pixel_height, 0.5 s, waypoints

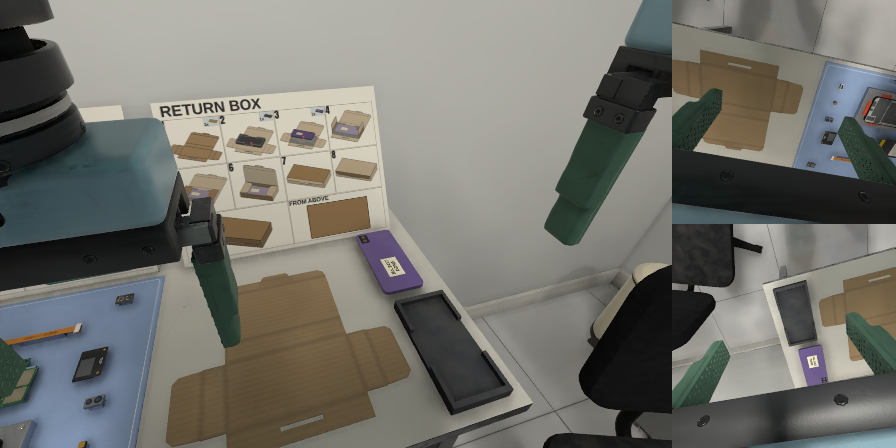R 202 121 177, 0 100 0, -97 0 -25, 110. L -125 170 108, 0 100 0, -97 0 -25, 110. Base. Camera 444, 0 61 80, 100 0 0

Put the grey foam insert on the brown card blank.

B476508497
